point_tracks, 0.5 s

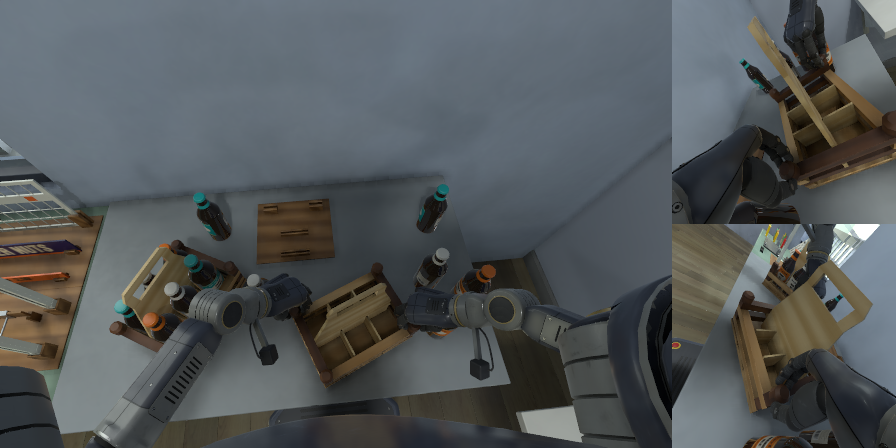R 175 223 728, -1 49 87, -95 -27 14, 22, tips 15 28 125, 24 66 125, 6 65 125, -10 43 56, -22 41 51. L -93 195 745, 0 50 87, -79 53 -30, 19, tips 15 -28 125, 25 -62 126, 6 -62 125, -10 -43 56, -22 -42 51. Base. Head -6 60. Camera 854, 0 -50 -87
0: (427.6, 309.4, 0.624)
1: (423.4, 326.8, 0.725)
2: (404.5, 320.8, 0.731)
3: (0.015, 0.028, 0.125)
4: (0.024, 0.066, 0.125)
5: (0.006, 0.065, 0.125)
6: (-0.010, 0.043, 0.056)
7: (-0.022, 0.041, 0.051)
10: (286.9, 292.5, 0.641)
11: (286.5, 314.5, 0.739)
12: (301.0, 303.9, 0.751)
13: (0.015, -0.028, 0.125)
14: (0.025, -0.062, 0.126)
15: (0.006, -0.062, 0.125)
16: (-0.010, -0.043, 0.056)
17: (-0.022, -0.042, 0.051)
base: (0.000, 0.000, 0.000)
head: (-0.100, 1.050)

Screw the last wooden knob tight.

0: (427.7, 309.4, 0.623)
1: (427.1, 327.9, 0.723)
2: (401.2, 319.6, 0.732)
3: (0.015, 0.020, 0.125)
4: (0.024, 0.073, 0.125)
5: (0.007, 0.073, 0.125)
6: (-0.010, 0.041, 0.062)
7: (-0.021, 0.040, 0.056)
10: (286.8, 292.5, 0.641)
11: (289.3, 312.4, 0.741)
12: (298.2, 305.9, 0.749)
13: (0.017, -0.040, 0.122)
14: (0.022, -0.052, 0.123)
15: (0.006, -0.060, 0.124)
16: (-0.011, -0.042, 0.056)
17: (-0.021, -0.041, 0.052)
head: (-0.102, 1.049)
